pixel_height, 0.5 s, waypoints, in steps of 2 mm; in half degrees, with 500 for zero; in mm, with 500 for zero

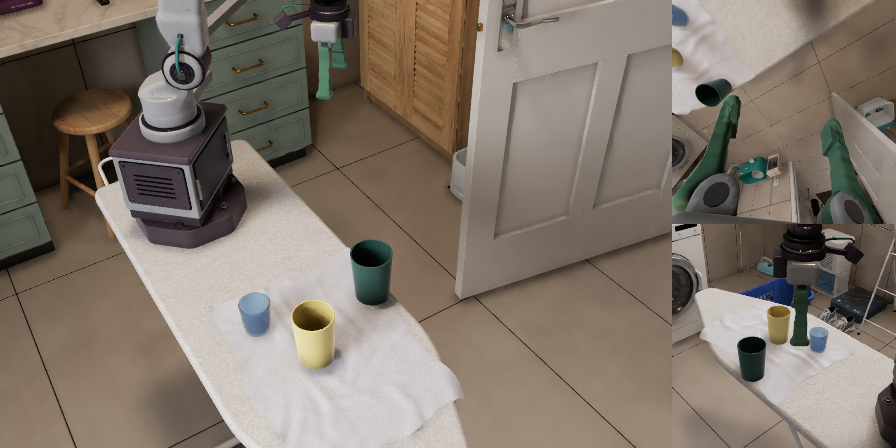R -34 671 1212, 0 100 0, 24 0 97, 100. Camera 1874, -3 64 76, 100 4 0

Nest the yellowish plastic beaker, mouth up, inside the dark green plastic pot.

R319165571500500500500
